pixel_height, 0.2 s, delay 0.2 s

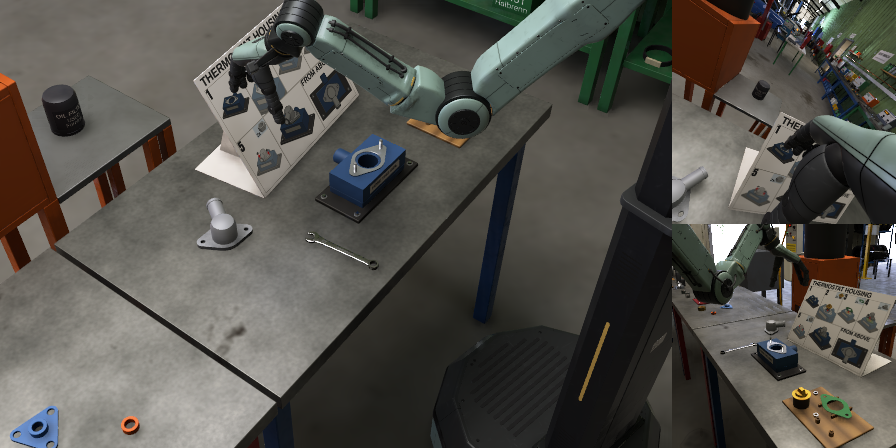R -167 1008 1304, 0 100 0, -65 0 76, 115, tips 19 -13 148, 27 125 149, 5 126 150, -16 126 145. Camera 1276, -1 72 69, 100 1 0

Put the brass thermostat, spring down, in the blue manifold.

R256099268500500500483i495500500m501448482r500451492
